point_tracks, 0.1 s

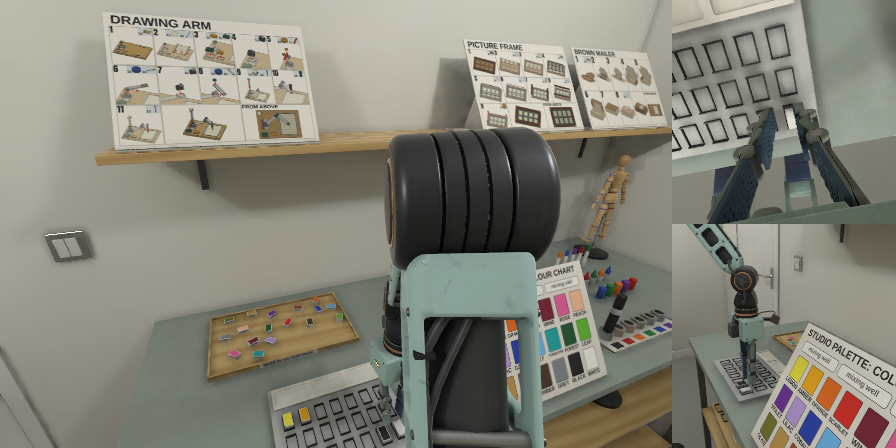R 121 391 625, 1 92 39, 93 -15 34, 24. Base. Camera 666, 0 -92 -39
0: (396.6, 366.9, 0.578)
1: (383.2, 412.3, 0.617)
2: (401.2, 404.6, 0.633)
base: (0.000, 0.000, 0.000)

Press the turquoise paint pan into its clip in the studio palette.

0: (377.0, 353.0, 0.591)
1: (365.0, 400.0, 0.627)
2: (383.1, 389.6, 0.649)
